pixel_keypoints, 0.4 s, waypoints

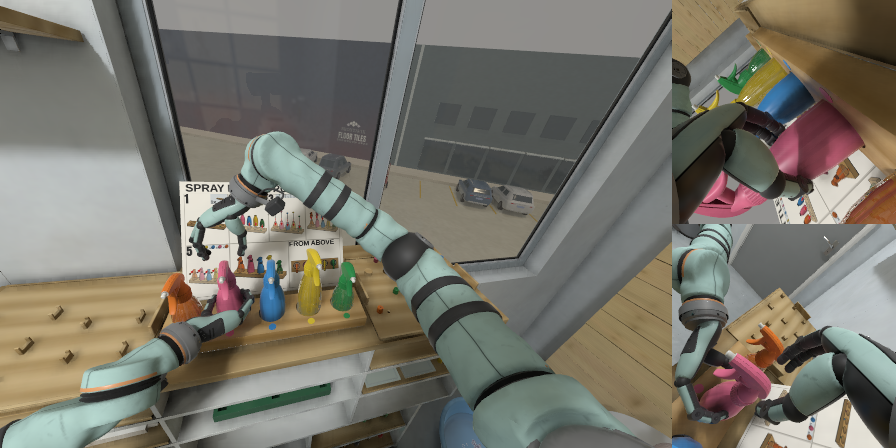R -211 53 420, -10 87 49, -96 4 -27, 46, tips 12 10 105, 18 69 106, 3 69 106. L -223 156 475, -26 -34 90, -96 3 -26, 42, tips 12 -9 105, 18 -66 105, 3 -62 105. Base. Head -31 19. Camera 487, 11 -87 -49

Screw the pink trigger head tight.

R374463480402552472368550497t500500500i500499500m500500500 L383678502383610506406607497t507448476i499534488m501518494 B500500500 E501500
